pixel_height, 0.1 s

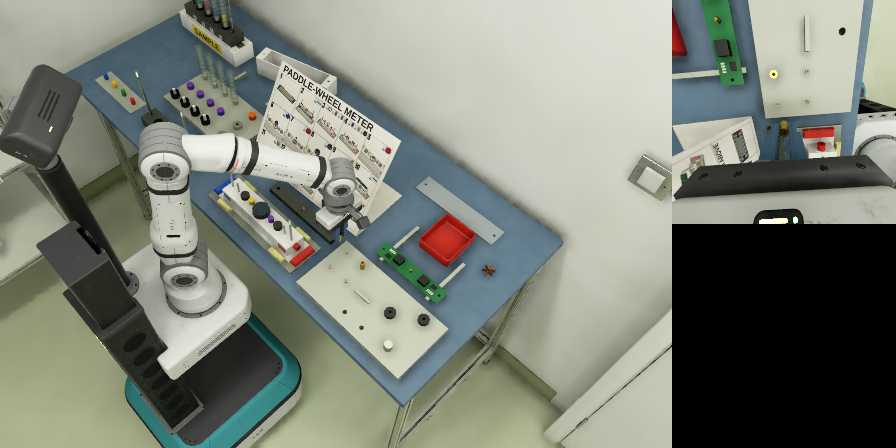R 10 1267 831, 1 100 -1, -72 0 -70, 12. Base. Camera 1356, 0 83 56, 100 0 0

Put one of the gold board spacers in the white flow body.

R324221126500500501497 B500500500
